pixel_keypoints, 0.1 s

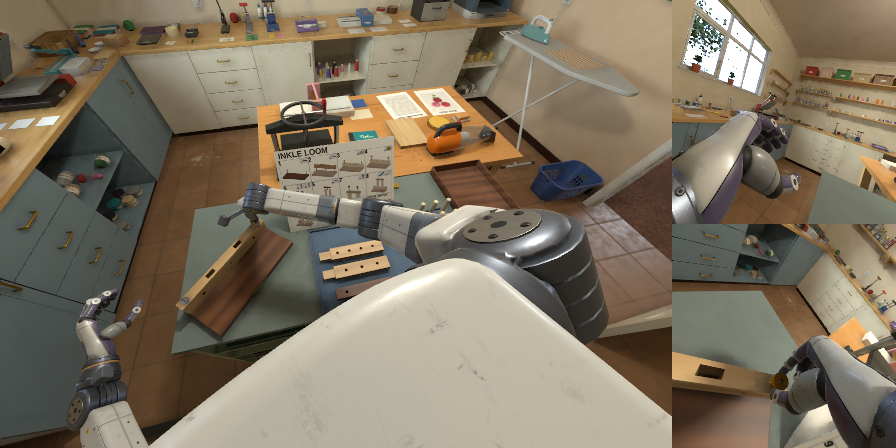R -289 -13 802, -1 56 83, -67 -62 41, 12, tips 16 28 125, 16 64 125, 6 45 73, -10 41 66, -22 40 59. L -553 198 597, 12 -60 79, 79 54 29, 46, tips 15 -16 124, 20 -77 125, 4 -77 125, -13 -78 121, -28 -80 109. Base. Camera 1611, 0 -56 -83

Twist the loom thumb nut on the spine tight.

R407460499421498496414488502t500495500i498505500m500500500r500500500l500500500 L244681500304620502274601498t500500500m500500500r500500500l500500501 B500500500
